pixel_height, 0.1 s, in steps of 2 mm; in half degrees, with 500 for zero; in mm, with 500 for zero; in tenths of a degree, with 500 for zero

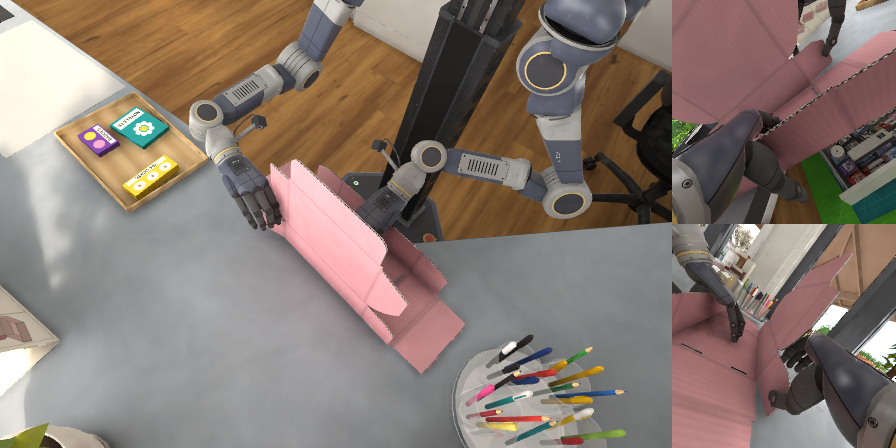R -60 745 453, 36 80 -48, 47 -60 -65, 46, tips 16 17 124, 21 78 125, 4 77 125, -12 77 122, -28 79 109. L 141 804 451, -19 96 -19, 69 26 68, 96, tips 15 12 123, 21 -106 124, 4 -106 125, -12 -106 121, -28 -103 103. Base. Camera 1554, 10 86 51, 99 -11 0

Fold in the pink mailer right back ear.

R259210405500495499501t497499500i500499500m500500500r500500500l500500500 L356236370504500497492t500500500i500500500m501509502r500500500l500499500 B500500500
